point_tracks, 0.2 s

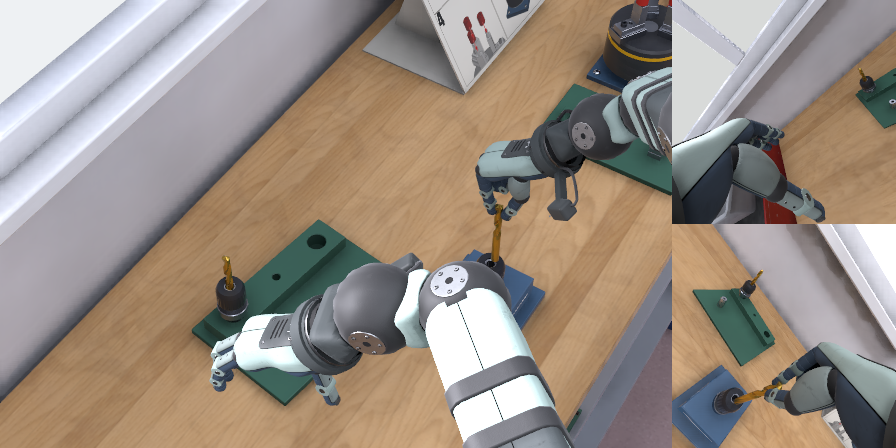R 195 -19 1345, 2 64 77, -86 -38 34, 1, tips 13 29 105, 13 46 106, 6 37 53, -9 36 47. L -51 143 1028, 2 64 77, 94 26 -24, 81, tips 13 10 103, 18 -89 104, 3 -89 105, -11 -90 102. Base. Camera 1229, -1 -64 -77
0: (507.4, 137.6, 1.253)
1: (505.0, 210.7, 1.341)
2: (489.4, 204.3, 1.348)
3: (0.013, 0.029, 0.105)
4: (0.013, 0.046, 0.106)
5: (0.006, 0.037, 0.053)
6: (-0.009, 0.036, 0.047)
10: (272.1, 302.6, 0.935)
11: (331.0, 395.3, 1.016)
12: (229.6, 363.1, 1.039)
13: (0.013, 0.010, 0.103)
14: (0.018, -0.089, 0.104)
15: (0.003, -0.089, 0.105)
16: (-0.011, -0.090, 0.102)
base: (0.000, 0.000, 0.000)

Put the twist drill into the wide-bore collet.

0: (508.5, 139.8, 1.253)
1: (504.4, 212.0, 1.343)
2: (489.3, 205.5, 1.349)
3: (0.014, 0.039, 0.102)
4: (0.015, 0.036, 0.103)
6: (-0.009, 0.037, 0.047)
10: (272.0, 302.5, 0.935)
11: (330.9, 395.2, 1.016)
12: (229.5, 363.0, 1.040)
